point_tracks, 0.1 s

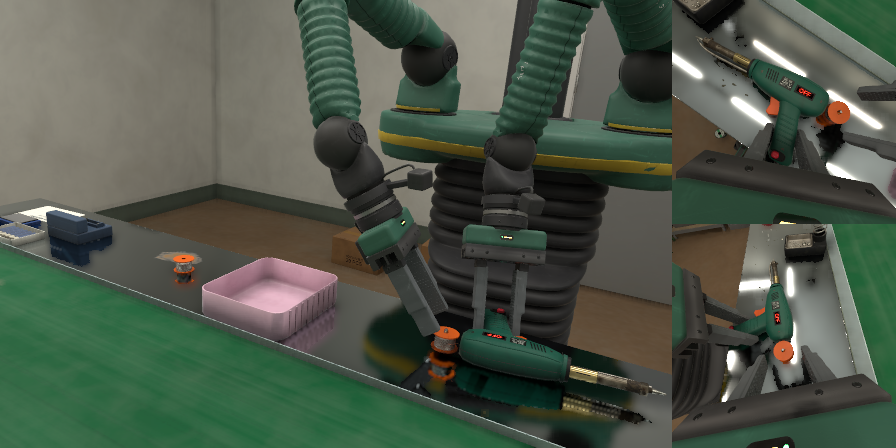R 130 122 720, 48 88 6, -34 25 -91, 58. L 230 150 765, -11 99 -10, -99 -10 12, 38. Camera 373, 5 -95 -29
0: (389.7, 235.5, 0.713)
1: (436.1, 302.1, 0.756)
2: (426.2, 325.2, 0.685)
10: (501.7, 244.3, 0.777)
11: (474.5, 324.7, 0.769)
12: (516.0, 329.6, 0.762)

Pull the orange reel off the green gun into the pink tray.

0: (396.6, 245.0, 0.714)
1: (442.5, 311.4, 0.756)
2: (433.3, 335.1, 0.685)
10: (501.7, 244.1, 0.777)
11: (477.9, 324.9, 0.768)
12: (512.5, 329.0, 0.762)
